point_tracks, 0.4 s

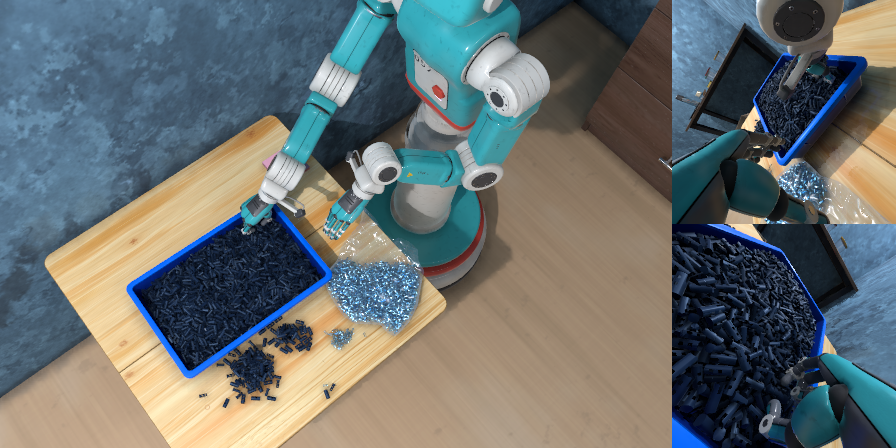R -161 7 1416, -4 44 90, -82 50 -28, 8, tips 11 18 72, 12 44 73, 4 29 48, -6 27 41, -14 26 38. L 11 -10 1348, -3 44 90, 77 -56 30, 63, tips 10 8 81, 14 -69 82, 3 -70 83, -8 -70 80, -19 -69 68. Camera 1818, 3 -44 -90
0: (252.7, 199.4, 1.308)
1: (262.8, 223.2, 1.420)
2: (251.0, 230.1, 1.412)
3: (0.011, 0.018, 0.072)
4: (0.012, 0.044, 0.073)
5: (0.004, 0.029, 0.048)
6: (-0.006, 0.027, 0.041)
7: (-0.014, 0.026, 0.038)
10: (343.4, 188.6, 1.240)
11: (357.0, 206.4, 1.360)
12: (324.3, 230.1, 1.335)
13: (0.010, 0.008, 0.081)
14: (0.014, -0.069, 0.082)
15: (0.003, -0.070, 0.083)
16: (-0.008, -0.070, 0.080)
17: (-0.019, -0.069, 0.068)

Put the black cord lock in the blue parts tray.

0: (252.7, 198.1, 1.304)
1: (263.3, 221.7, 1.416)
2: (250.5, 229.2, 1.407)
3: (0.011, 0.016, 0.072)
4: (0.011, 0.046, 0.073)
5: (0.004, 0.029, 0.049)
6: (-0.006, 0.027, 0.043)
7: (-0.014, 0.026, 0.039)
10: (343.5, 188.6, 1.240)
11: (357.0, 206.4, 1.360)
12: (324.3, 230.1, 1.335)
